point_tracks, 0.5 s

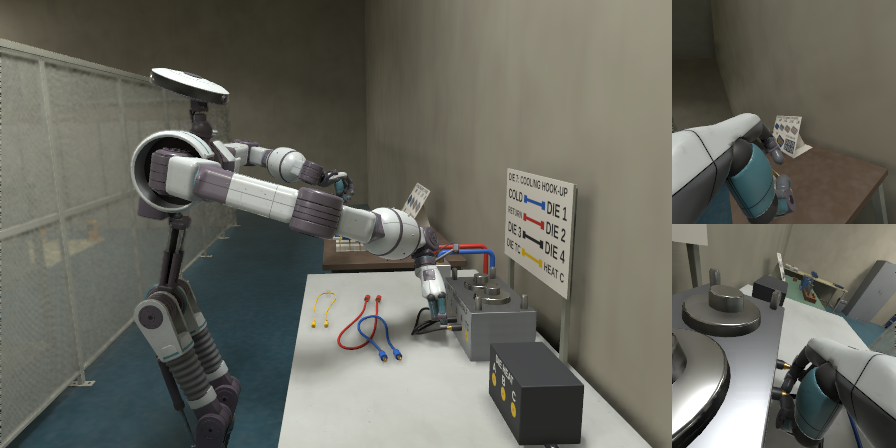R 312 288 1491, 23 96 14, -21 19 -96, 0, tips 22 45 133, 28 68 135, 9 56 78. L 65 -115 2227, 53 75 40, -29 60 -74, 9, tips 24 -37 133, 26 -79 135, 9 -54 93. Base. Camera 619, -3 -98 -19
0: (433.6, 282.8, 1.474)
1: (442.1, 320.5, 1.500)
2: (442.1, 323.1, 1.481)
3: (0.022, 0.045, 0.133)
4: (0.028, 0.068, 0.135)
5: (0.009, 0.056, 0.078)
10: (335.5, 174.9, 2.179)
11: (349.2, 198.5, 2.216)
12: (350.9, 194.7, 2.238)
13: (0.024, -0.037, 0.133)
14: (0.026, -0.079, 0.135)
15: (0.009, -0.054, 0.093)
base: (0.000, 0.000, 0.000)

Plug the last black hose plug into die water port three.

0: (433.6, 282.5, 1.473)
1: (442.1, 319.5, 1.505)
2: (442.1, 323.4, 1.476)
3: (0.025, 0.036, 0.134)
4: (0.026, 0.080, 0.135)
5: (0.009, 0.054, 0.091)
10: (335.4, 174.8, 2.179)
11: (349.1, 198.3, 2.216)
12: (350.8, 194.6, 2.238)
13: (0.024, -0.037, 0.134)
14: (0.025, -0.079, 0.135)
